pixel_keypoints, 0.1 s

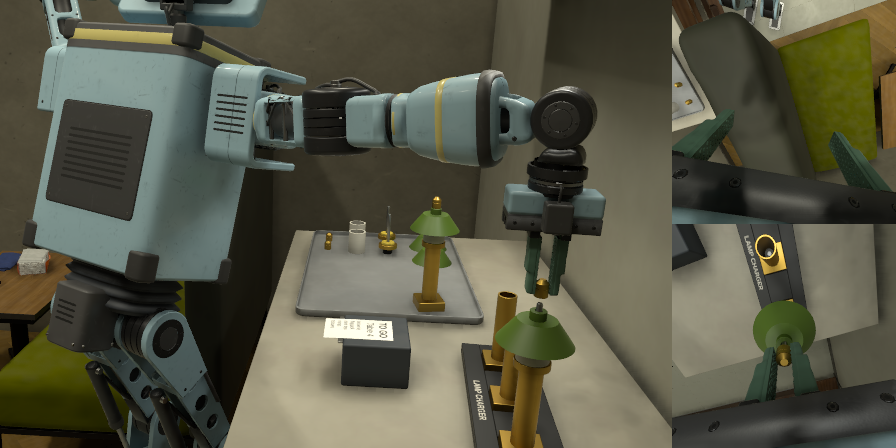R 259 75 854, -4 96 28, 99 7 -10, 17. L -382 -352 1766, -4 96 28, -84 -18 51, 110. Base. Camera 1382, 4 -96 -28

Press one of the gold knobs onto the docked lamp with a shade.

R717454501697590500712593502 L352226500
